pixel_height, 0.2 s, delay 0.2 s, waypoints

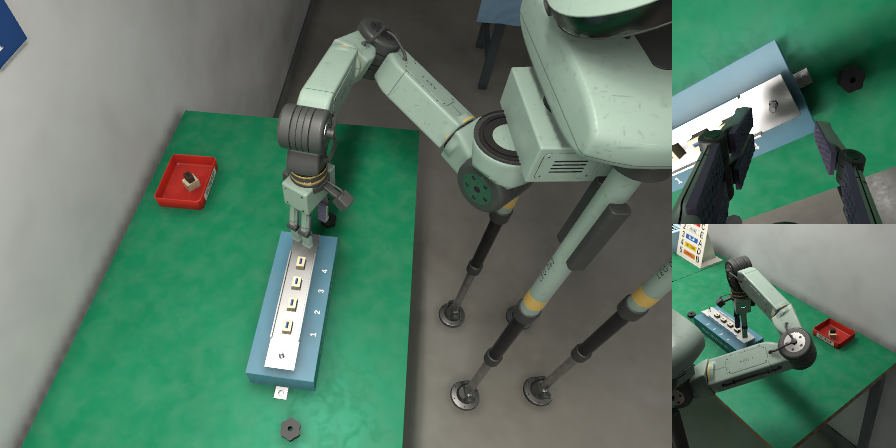R -56 732 521, -1 100 -1, 57 1 82, 55. Base. Camera 857, -1 81 58, 100 2 0

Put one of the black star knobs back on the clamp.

R325197108501404500500 B499500500
